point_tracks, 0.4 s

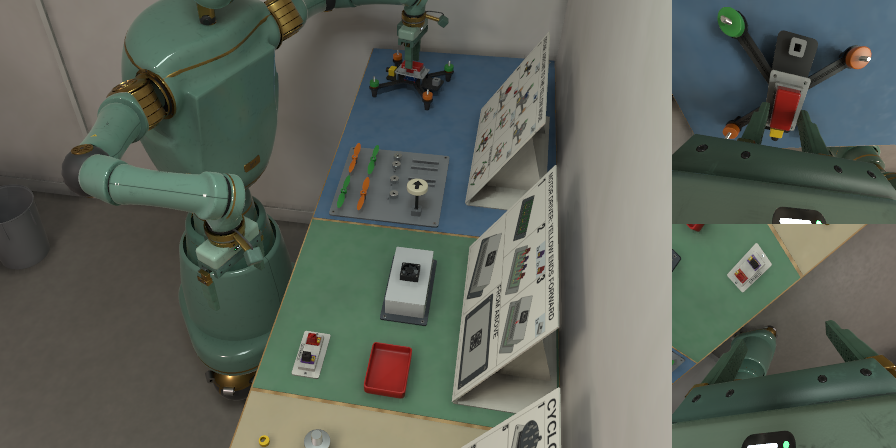R -182 107 1273, 4 73 68, -60 56 -56, 110. L 225 -483 2054, 4 73 68, -47 62 -63, 40. Base. Camera 2006, -4 -73 -68
0: (225.8, 234.6, 1.191)
1: (259.3, 260.5, 1.310)
2: (210.8, 304.0, 1.237)
10: (412.6, 21.8, 1.973)
11: (407.2, 64.3, 2.035)
12: (415.3, 54.7, 2.073)
base: (0.000, 0.000, 0.000)

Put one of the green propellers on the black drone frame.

0: (225.9, 234.7, 1.191)
1: (259.4, 260.6, 1.310)
2: (210.9, 304.1, 1.237)
10: (413.0, 9.1, 1.947)
11: (407.5, 52.5, 2.009)
12: (415.8, 43.1, 2.048)
